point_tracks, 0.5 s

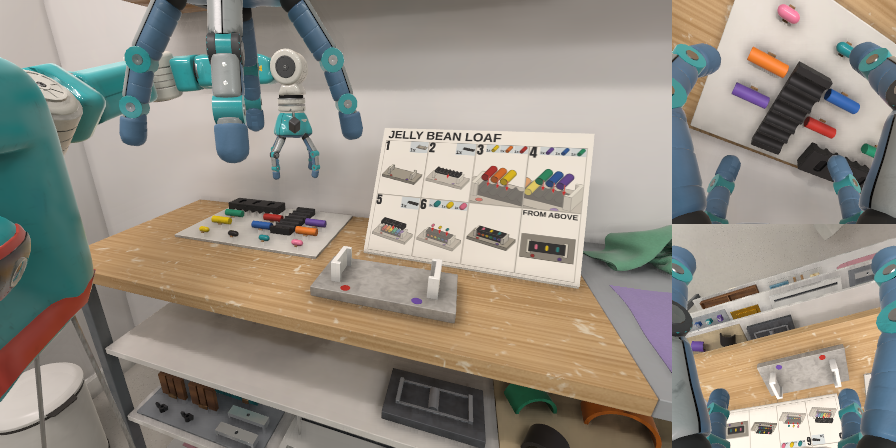R -61 -67 230, 1 93 37, -15 -36 92, 126, tips 0 -73 123, 72 0 123, 0 72 123, -72 0 123. L -95 -126 779, 1 93 36, -58 30 -76, 103, tips 0 59 123, 58 0 124, 0 -58 124, -58 0 124. Base. Camera 348, -1 -93 -37
0: (223.0, -99.8, 0.186)
1: (231.0, 138.6, 0.163)
2: (254.1, 117.2, 0.298)
3: (0.000, -0.073, 0.123)
4: (0.072, 0.000, 0.123)
5: (0.000, 0.072, 0.123)
6: (-0.072, 0.000, 0.123)
10: (291.2, 114.1, 0.736)
11: (275.0, 173.4, 0.733)
12: (311.0, 164.0, 0.826)
13: (0.000, 0.059, 0.123)
14: (0.058, 0.000, 0.124)
15: (0.000, -0.058, 0.124)
16: (-0.058, 0.000, 0.124)
base: (0.000, 0.000, 0.000)

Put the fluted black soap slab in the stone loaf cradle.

0: (221.4, -100.4, 0.186)
1: (229.6, 138.2, 0.163)
2: (253.3, 117.0, 0.298)
10: (289.3, 138.4, 0.827)
11: (269.0, 189.6, 0.839)
12: (313.4, 182.3, 0.902)
13: (0.000, 0.060, 0.123)
14: (0.060, 0.000, 0.123)
15: (0.000, -0.060, 0.123)
16: (-0.060, 0.000, 0.123)
